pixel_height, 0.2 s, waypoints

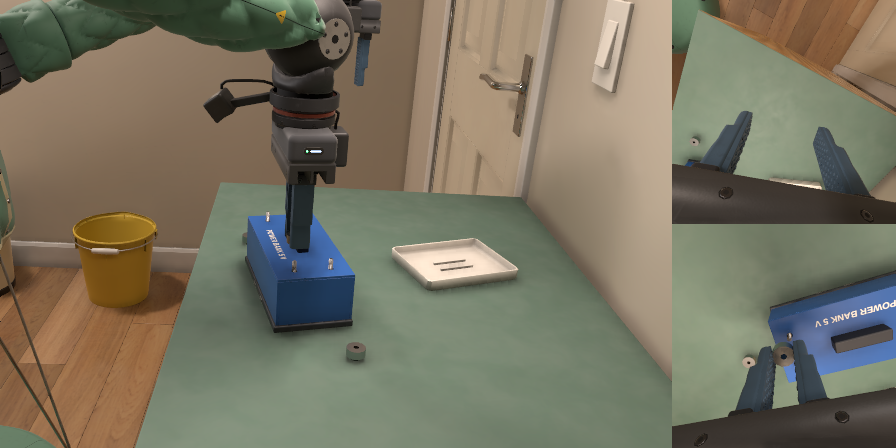R -21 299 710, 0 100 0, -23 0 97, 19. L 18 214 1151, -1 100 0, 96 1 28, 60. Camera 416, 3 38 93, 100 -7 0

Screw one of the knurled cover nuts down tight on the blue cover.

R295232113501499500494 L337076202
